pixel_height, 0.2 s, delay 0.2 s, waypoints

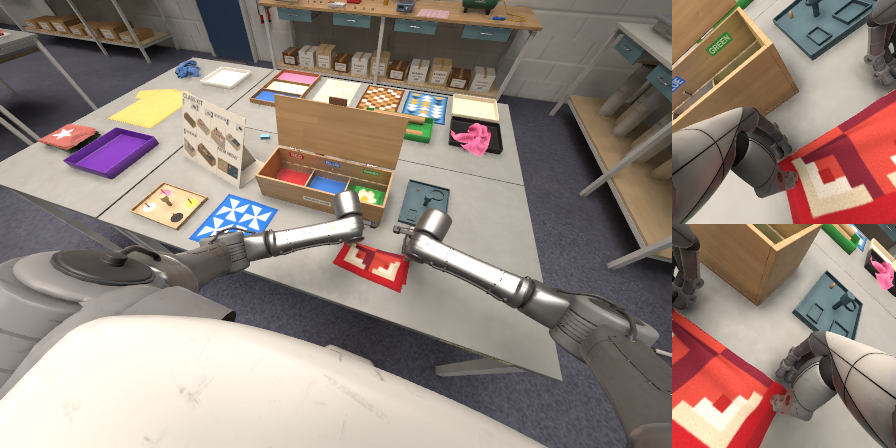R 251 716 374, -10 94 -33, 28 34 90, 26, tips 15 30 134, 25 72 136, 7 72 135, -12 72 132. L 57 717 434, -10 94 -32, -28 -34 -90, 27, tips 15 -29 134, 25 -72 135, 7 -72 135, -11 -72 131. Base. Head 20 54. Camera 743, 0 82 58, 100 0 0

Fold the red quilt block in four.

R407250038506499499501t500499500i500500499m500500500r500500500 L352235038500500500499t500501500i500500500m500500500r500500501 B500499500 E500499
